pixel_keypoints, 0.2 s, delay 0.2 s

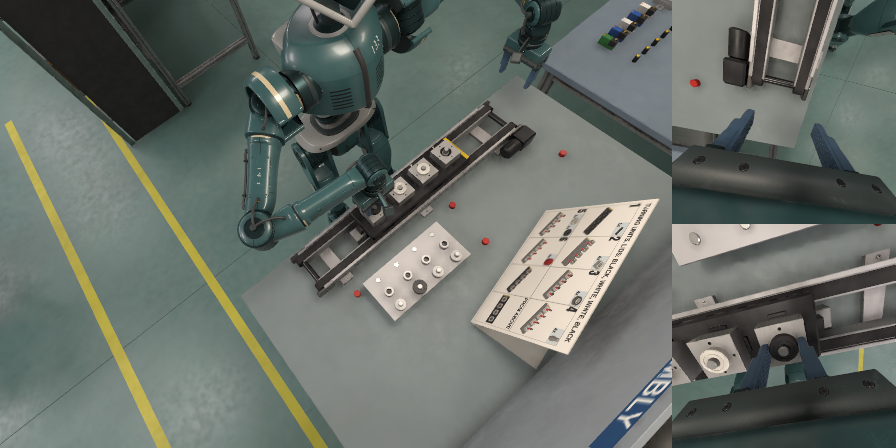R 111 -49 1029, 13 38 92, -77 62 -14, 38. L 534 -441 1057, 13 38 92, -62 -69 37, 80. Base. Camera 1943, -13 -38 -92

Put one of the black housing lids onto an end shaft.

R536445502546463503529484501 L692227500 B500500500
